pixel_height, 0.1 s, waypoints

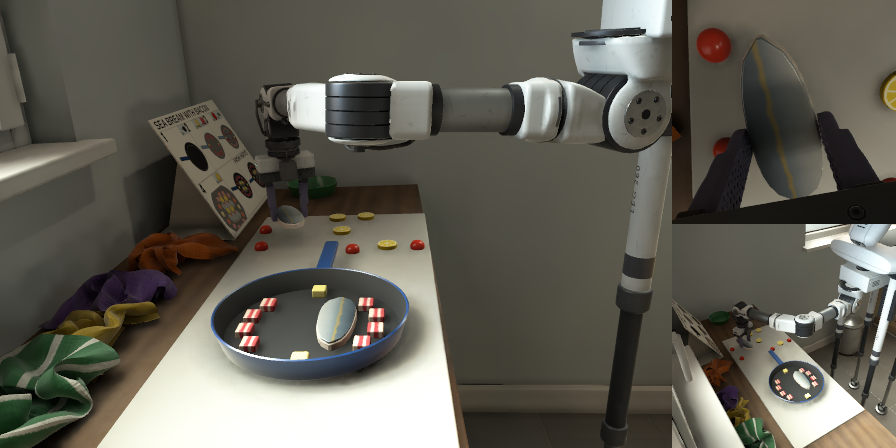R -115 322 1060, 0 100 0, 96 0 27, 51. Base. Camera 391, -2 31 95, 100 6 0

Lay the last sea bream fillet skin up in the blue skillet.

R287214084500447500497 B500500500
